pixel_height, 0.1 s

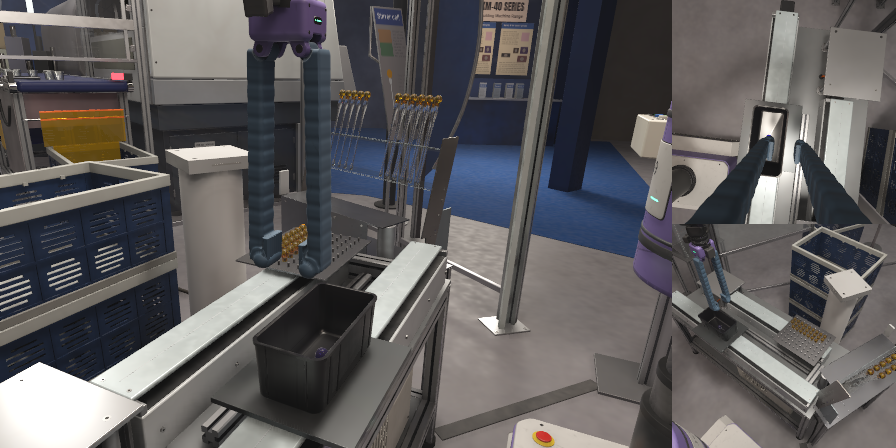R -57 232 584, 0 100 0, -91 0 42, 44. Camera 507, 1 31 95, 100 -2 0

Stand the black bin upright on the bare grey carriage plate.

R289238294500500499500
